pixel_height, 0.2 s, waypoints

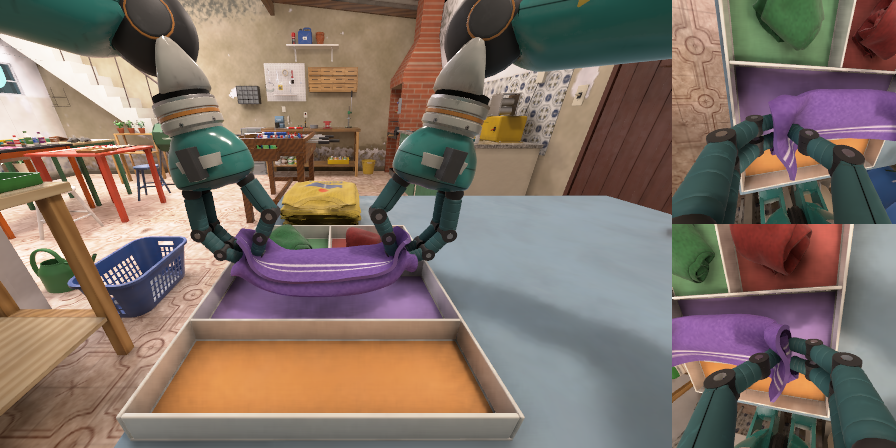R 85 157 275, -24 97 0, 97 24 0, 6, tips 0 -11 143, 12 12 146, -12 12 145. L -114 157 273, 23 97 -1, 97 -23 0, 5, tips 0 11 144, 12 -11 145, -12 -11 145. Base. Head 0 24. Camera 252, 0 41 91, 100 0 0

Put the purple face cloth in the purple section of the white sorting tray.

R401251090500500498494t500506498i500494498m500495498 L249251090501500502495t500493497i500505498m500505498 B500500500
